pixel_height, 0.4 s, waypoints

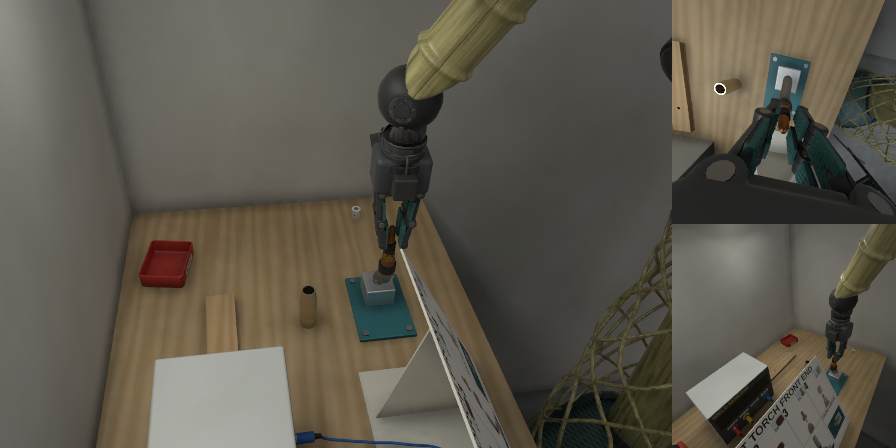R 111 591 712, 0 100 0, 100 0 8, 20. Base. Camera 785, 2 63 77, 100 -4 0

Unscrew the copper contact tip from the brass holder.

R391229194500454500480 B500500500
